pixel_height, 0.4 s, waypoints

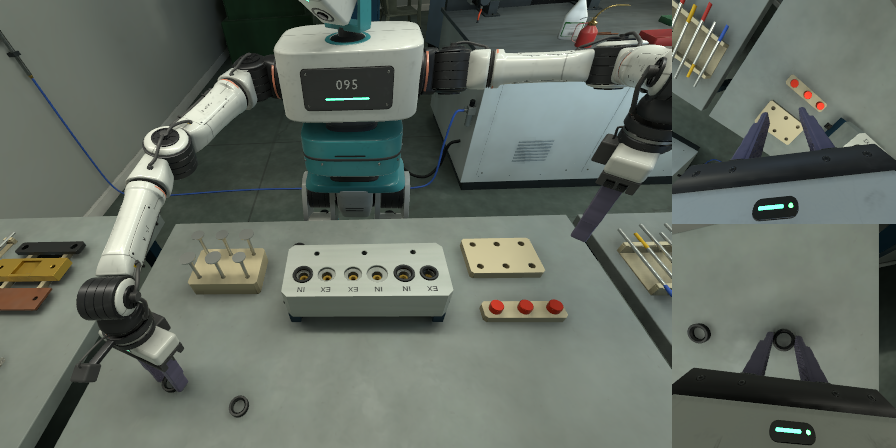R -374 647 232, -4 99 -10, -93 0 37, 40. L 425 437 408, 0 100 0, -69 0 -72, 55. Base. Camera 664, -5 71 71, 100 7 0

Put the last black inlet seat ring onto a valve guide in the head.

R176367048500505500490 L586222228500500500500 B500500500
